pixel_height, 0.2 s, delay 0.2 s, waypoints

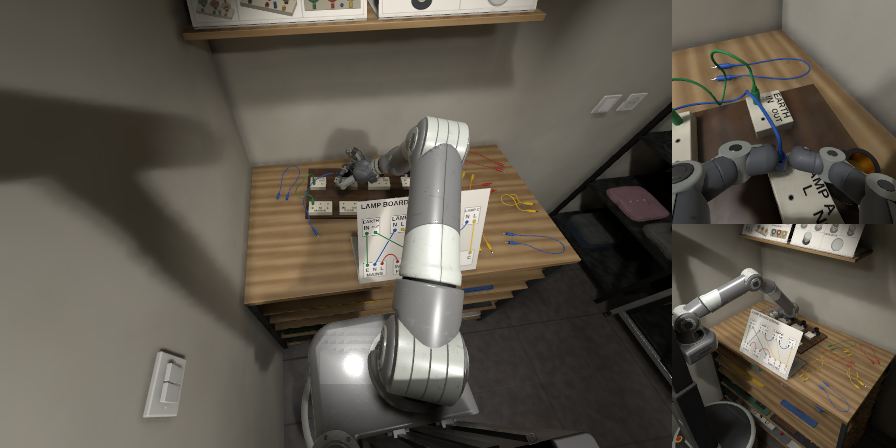R 12 793 795, -76 58 31, 38 0 93, 8, tips 0 -17 158, 30 125 157, 0 15 160, -30 125 156. Base. Head -9 55. Camera 876, 0 82 57, 100 0 0

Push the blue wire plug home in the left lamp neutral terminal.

R338175083500500500492t500506500i500500500m500492500r500500500 B500500500 E502500
